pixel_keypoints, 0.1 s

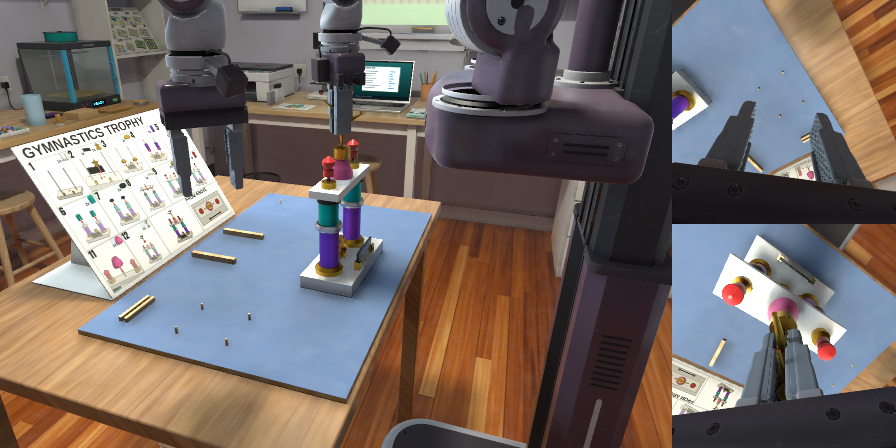R 8 -170 844, 1 92 40, 39 37 -84, 10. L -157 -54 611, 0 92 40, -90 17 -39, 53. Base. Camera 471, 0 -92 -40

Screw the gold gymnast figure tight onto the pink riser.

R505244500499351494510355507 L364288500346441500403429500 B500500500
